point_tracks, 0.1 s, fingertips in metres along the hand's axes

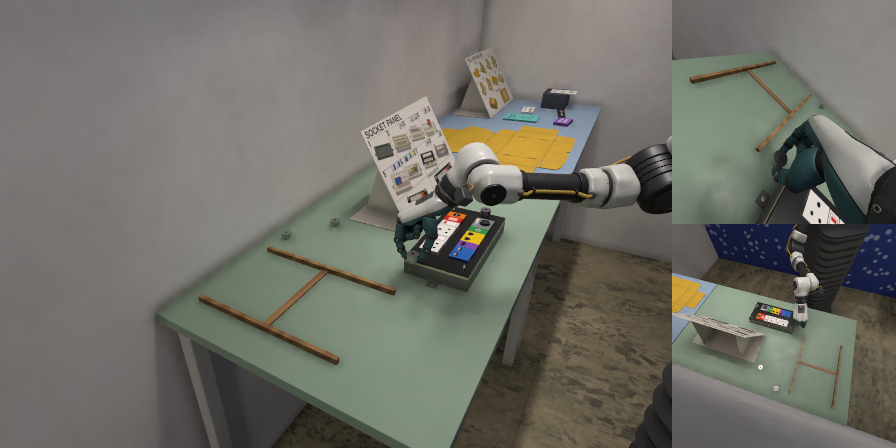R 162 61 917, 0 91 42, -96 -12 26, 10, tips 15 30 124, 15 64 125, 7 45 62, -10 43 56, -22 42 51. Base. Camera 599, -4 -87 -48
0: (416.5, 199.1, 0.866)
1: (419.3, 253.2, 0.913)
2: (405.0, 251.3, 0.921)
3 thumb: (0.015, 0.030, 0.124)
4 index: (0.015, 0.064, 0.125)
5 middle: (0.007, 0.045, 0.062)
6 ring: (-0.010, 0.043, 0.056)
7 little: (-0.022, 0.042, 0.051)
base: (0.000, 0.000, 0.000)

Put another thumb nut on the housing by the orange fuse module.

0: (422.6, 188.6, 0.900)
1: (422.9, 240.5, 0.950)
2: (413.8, 239.0, 0.957)
3 thumb: (0.016, 0.041, 0.121)
4 index: (0.017, 0.051, 0.121)
6 ring: (-0.011, 0.043, 0.055)
